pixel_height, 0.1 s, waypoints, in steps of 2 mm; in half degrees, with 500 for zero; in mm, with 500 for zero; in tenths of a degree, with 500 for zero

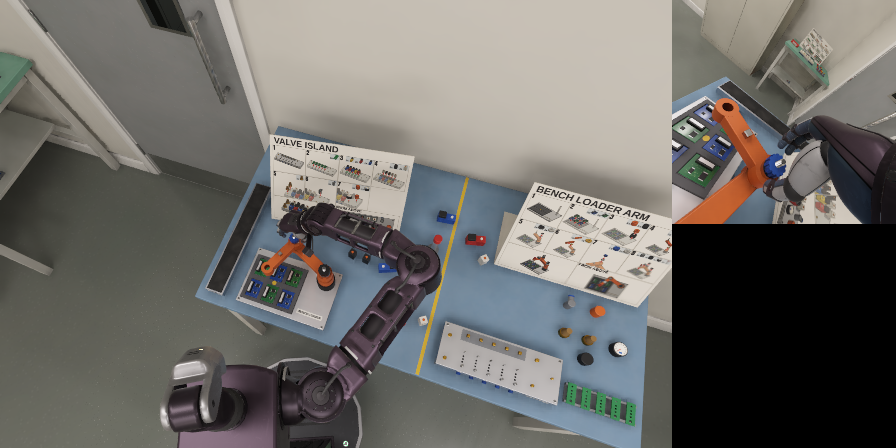R -154 1077 447, 0 100 0, -91 0 42, 42, tips 13 12 104, 20 67 106, 5 67 106, -8 34 55, -18 34 49. Base. Camera 2076, -3 91 41, 100 3 0

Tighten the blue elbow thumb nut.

R292233511500500500499t500499500i500500500m501500500r500499501l500500500 B500500500
